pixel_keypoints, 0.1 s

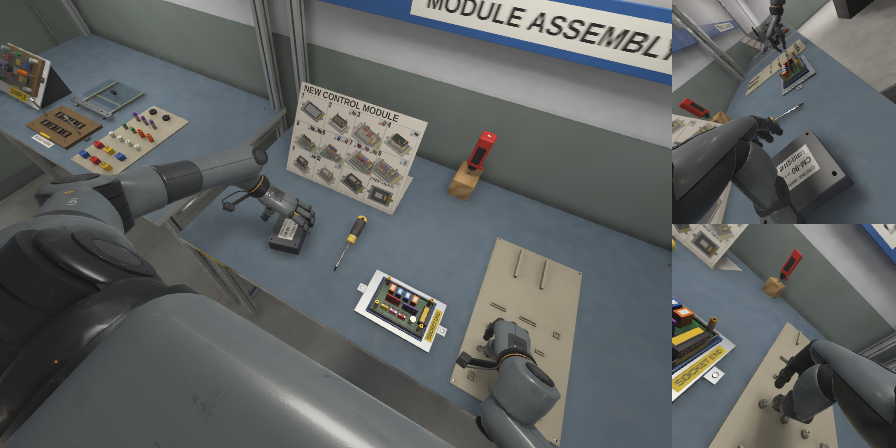R 353 275 681, 8 51 85, 51 -76 41, 1, tips 16 34 124, 25 59 125, 6 43 74, -13 40 67. L -144 -2 877, 3 52 85, -97 -19 15, 96, tips 17 22 117, 30 -115 118, 6 -116 119, -19 -116 116. Base. Head 29 56. Camera 1650, 0 -56 -83

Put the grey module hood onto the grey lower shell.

Rt500500500i500499500m500500499r500500499 L444467515433496513470507513t500500499i500500501m500501500r500500500 B500500500 E499500
